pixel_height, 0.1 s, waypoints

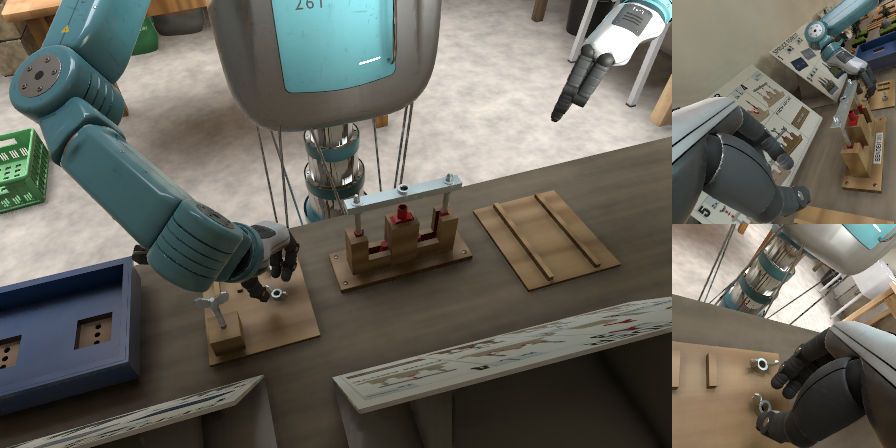R -121 522 391, 0 100 0, 43 0 90, 26, tips 15 26 124, 21 67 126, 4 67 125. L 277 358 535, -36 93 -10, 51 29 81, 11, tips 15 -29 124, 15 -65 125, 6 -44 74. Base. Camera 565, -4 72 69, 100 6 0

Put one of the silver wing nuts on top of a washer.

R272289026500502499499i500500500m500500500 L561107207500501500499t500500500i500500500m500500500 B501501500
